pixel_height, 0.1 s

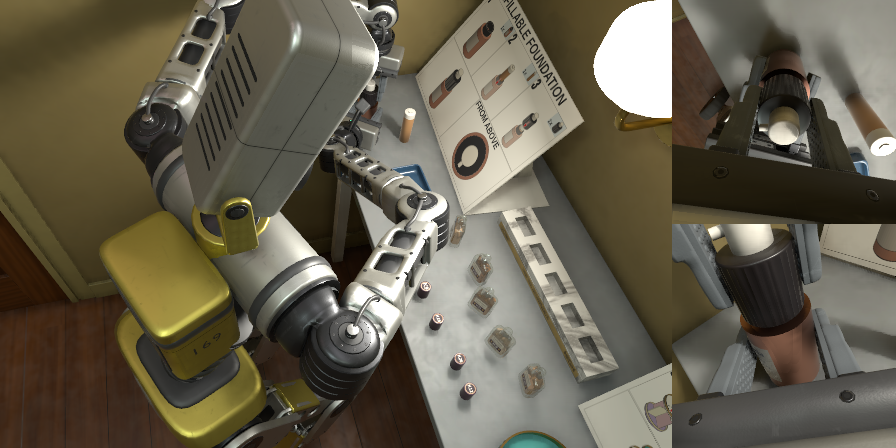R 121 905 916, 38 26 89, 92 0 -40, 45. L 120 848 912, 0 100 0, 96 0 -29, 38. Base. Camera 943, 5 83 55, 100 -5 0

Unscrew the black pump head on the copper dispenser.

R366109038500500500490 L369091094500447500490 B500500500
